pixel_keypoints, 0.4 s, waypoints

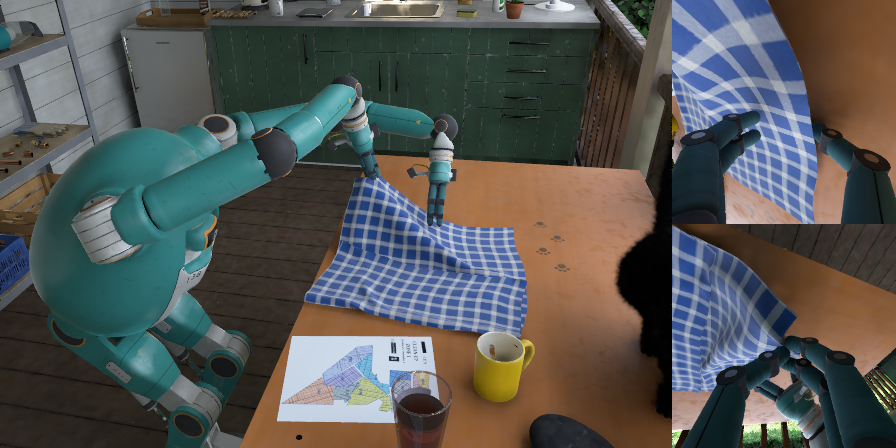R 90 -122 1431, 30 73 62, -13 -61 78, 0, tips 0 -2 144, 12 9 147, -12 1 145. L 255 -10 1483, -8 100 0, 23 2 97, 55, tips 0 38 146, 12 -34 147, -12 -34 147. Camera 783, -4 -86 -50

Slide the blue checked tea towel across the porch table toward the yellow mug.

R522365500536429498535420502t500509495i500487494m500494497 L610428491607499483606499500t500488498i500507499m500507499
